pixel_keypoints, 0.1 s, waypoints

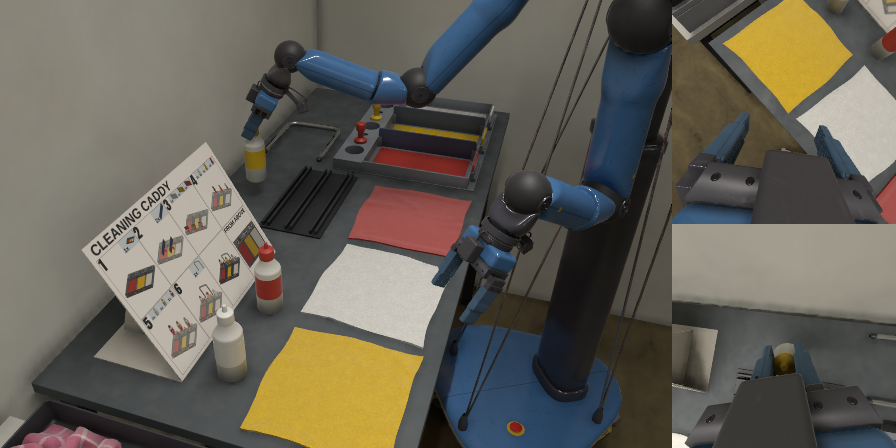R -220 -236 1608, -50 71 49, 3 -55 83, 29. L 208 129 1113, -47 81 34, -34 -53 78, 94. Base. Camera 1708, 0 -83 -56

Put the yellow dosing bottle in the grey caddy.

R452288529431345539432341524 L655526500602579500633639500 B500500500
